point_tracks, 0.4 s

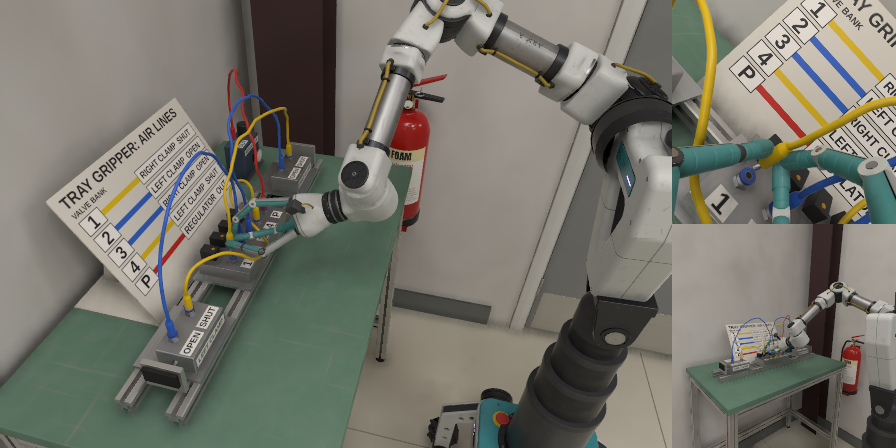R -202 23 961, -92 25 29, -1 -78 63, 6, tips 0 -17 198, -2 4 197, -8 2 199. Camera 740, 1 -78 -62
0: (286.2, 219.3, 0.926)
1: (230.1, 240.3, 0.953)
2: (231.7, 229.5, 0.969)
3: (0.000, -0.017, 0.198)
4: (-0.002, 0.004, 0.197)
5: (-0.008, 0.002, 0.199)

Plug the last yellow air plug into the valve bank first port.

0: (285.6, 223.1, 0.928)
1: (230.6, 248.0, 0.955)
2: (232.9, 230.2, 0.980)
3: (0.000, 0.004, 0.191)
4: (-0.021, -0.012, 0.185)
5: (0.021, -0.012, 0.184)
